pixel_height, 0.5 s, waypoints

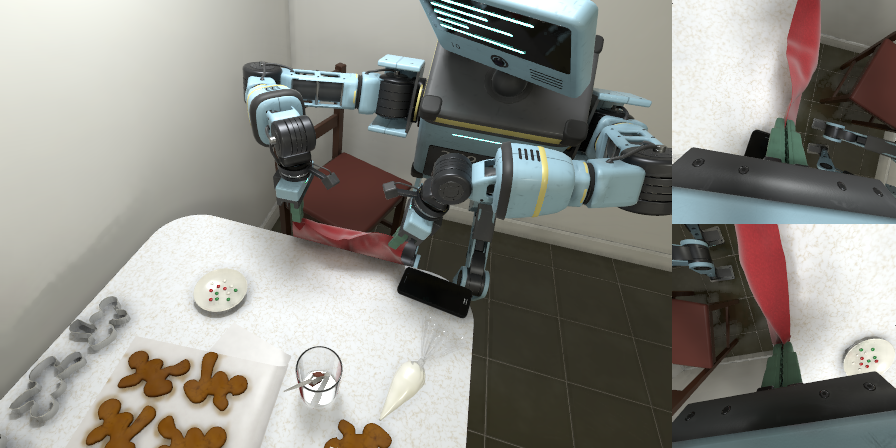R -66 606 636, 1 100 0, -25 0 -97, 2. L 151 611 565, -34 93 12, 31 0 95, 2. Camera 722, 2 70 71, 100 -4 0

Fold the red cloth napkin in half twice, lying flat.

R283254073500500501501 L385281074502496509498
